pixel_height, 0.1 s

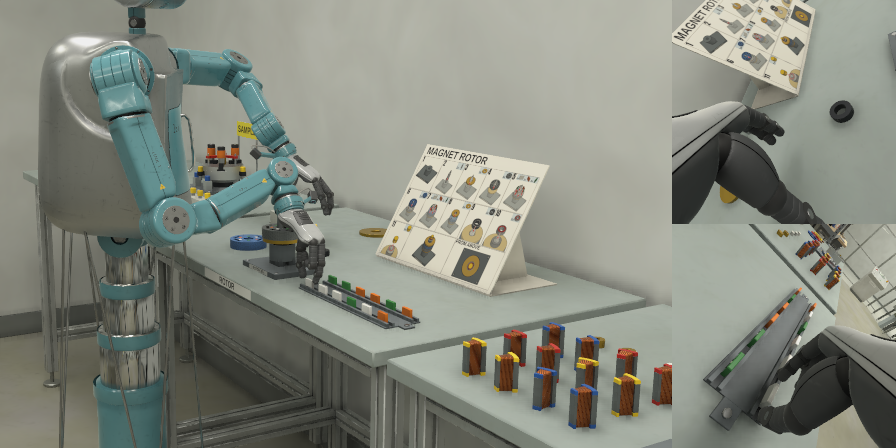R -52 516 1997, -1 100 0, 53 0 -85, 22, tips 15 21 125, 15 73 125, 6 43 74. L -74 457 2432, 0 100 0, -95 0 32, 96, tips 15 12 123, 22 -105 124, 4 -106 126. Base. Camera 551, 0 20 98, 100 -1 0

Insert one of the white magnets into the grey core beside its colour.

R308277028500500500493t500505500i500495500m500500500 L304208093500500500500t500500500i500500500m500501500 B500500500
